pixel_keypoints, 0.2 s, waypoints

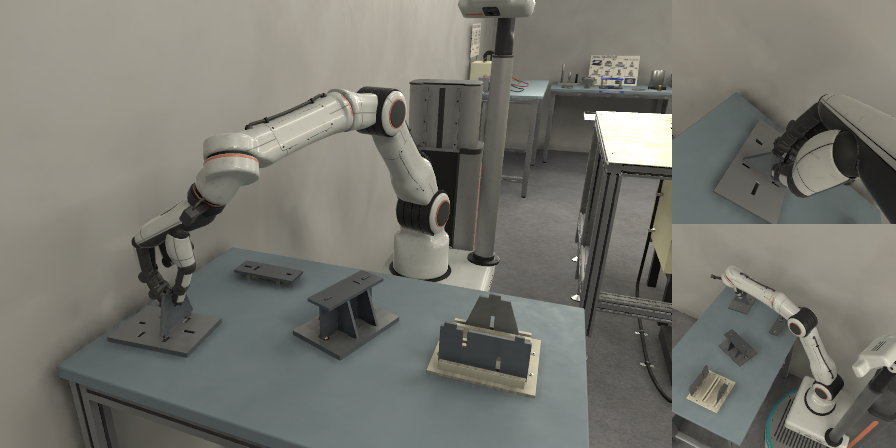R -300 130 946, 1 92 38, -96 -10 27, 0, tips 21 56 176, 34 77 178, 8 76 178, -14 61 79, -31 60 72. Base. Camera 547, -2 -93 -37

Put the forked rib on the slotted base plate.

R328519500341609500332607500t505531487i496483493m500485492r499500500l501500500 B500500500
